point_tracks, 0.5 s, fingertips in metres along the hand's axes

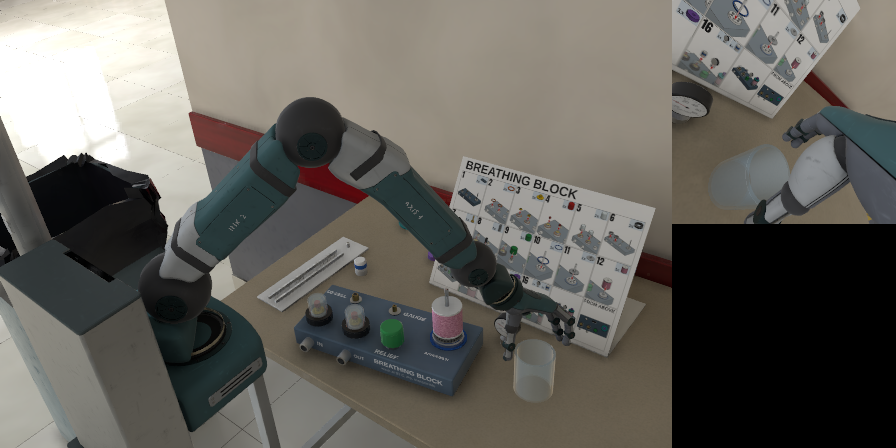R 359 218 1225, 16 91 39, 95 -25 20, 95, tips 15 -8 124, 21 102 125, 4 103 125. Base. Camera 996, -12 -83 -54
0: (531.1, 286.3, 1.178)
1: (505.7, 353.4, 1.214)
2: (562.3, 335.0, 1.237)
3 thumb: (0.015, -0.008, 0.124)
4 index: (0.021, 0.102, 0.125)
5 middle: (0.004, 0.103, 0.125)
base: (0.000, 0.000, 0.000)

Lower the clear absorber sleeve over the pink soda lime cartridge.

0: (530.9, 297.2, 1.190)
1: (508.5, 362.3, 1.227)
2: (559.0, 345.7, 1.247)
3 thumb: (0.015, 0.001, 0.125)
4 index: (0.021, 0.096, 0.126)
5 middle: (0.004, 0.097, 0.125)
